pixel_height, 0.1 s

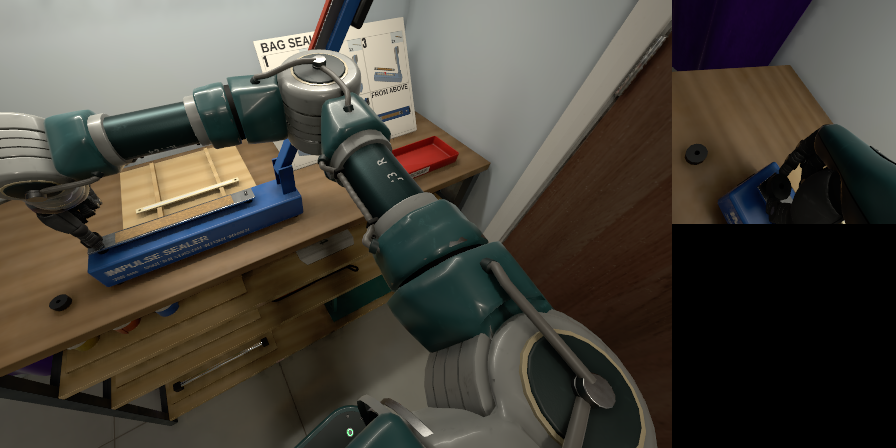R -420 371 280, 0 100 -1, -83 0 55, 14, tips 14 28 124, 15 69 125, 7 44 65, -10 42 57, -22 41 53. Base. Camera 471, 0 77 64, 100 0 0

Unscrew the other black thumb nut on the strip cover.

R088237101501556500505t500496500i500502500m500500502r500500501l501500501 B500500500
